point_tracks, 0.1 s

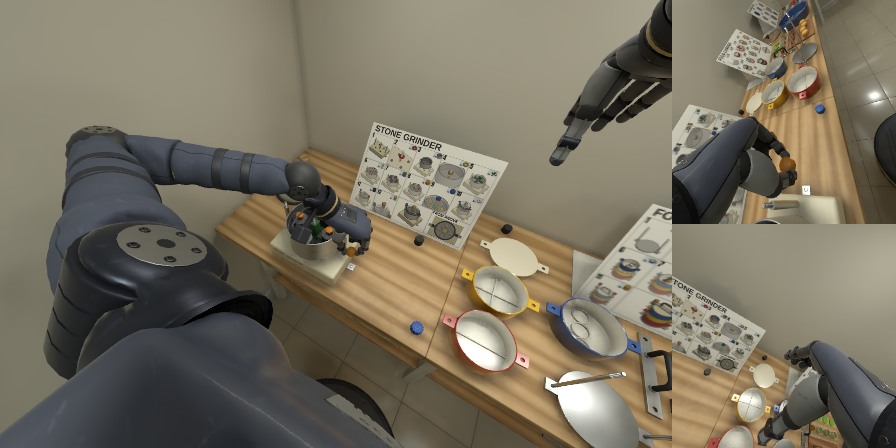R 319 -121 344, 0 62 78, 64 -60 48, 96, tips 15 -12 123, 21 106 124, 4 106 125, -13 107 122, -28 104 102. L 38 64 597, 0 62 79, -99 -10 8, 7, tips 15 -31 124, 15 -61 126, 7 -45 63, -10 -42 56, -22 -42 51. Base. Head 40 52. Camera 712, 0 -62 -78
0: (655.5, 27.2, 0.250)
1: (558.7, 154.9, 0.317)
2: (575.8, 118.1, 0.372)
3: (0.015, -0.012, 0.123)
4: (0.021, 0.106, 0.124)
5: (0.004, 0.106, 0.125)
6: (-0.013, 0.107, 0.122)
7: (-0.028, 0.104, 0.102)
10: (353.8, 218.0, 0.503)
11: (345.1, 249.4, 0.599)
12: (356.5, 250.6, 0.596)
13: (0.015, -0.031, 0.124)
14: (0.015, -0.061, 0.126)
15: (0.007, -0.045, 0.063)
16: (-0.010, -0.042, 0.056)
17: (-0.022, -0.042, 0.051)
base: (0.000, 0.000, 0.000)
head: (0.698, 0.900)

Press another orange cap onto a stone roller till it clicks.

0: (655.8, 27.2, 0.250)
1: (558.9, 155.0, 0.317)
2: (576.0, 118.1, 0.372)
10: (338.2, 208.9, 0.518)
11: (333.5, 241.0, 0.613)
12: (341.6, 242.1, 0.611)
13: (0.017, -0.046, 0.120)
14: (0.018, -0.046, 0.121)
17: (-0.021, -0.041, 0.051)
head: (0.697, 0.900)
